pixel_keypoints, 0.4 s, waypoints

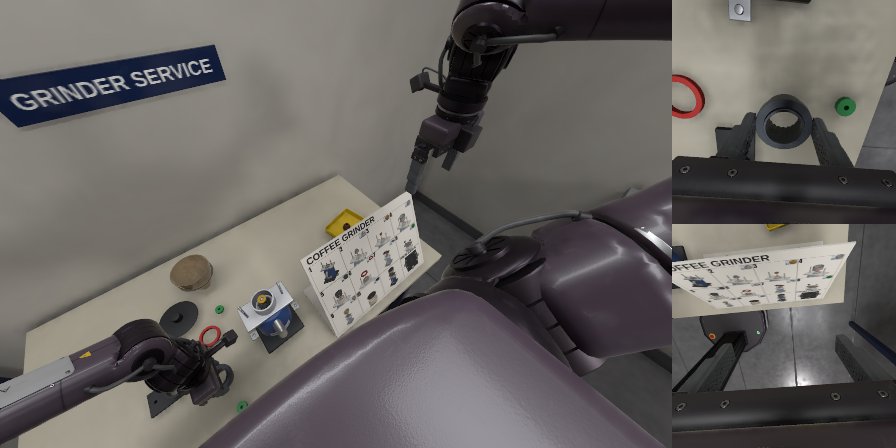R 192 -100 455, 0 64 77, 79 -48 39, 110. L -299 390 570, -1 64 77, 62 60 -50, 60. Base. Camera 751, 0 -64 -77

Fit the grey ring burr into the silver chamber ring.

R617336500 L351650320384696351373655352 B500500500
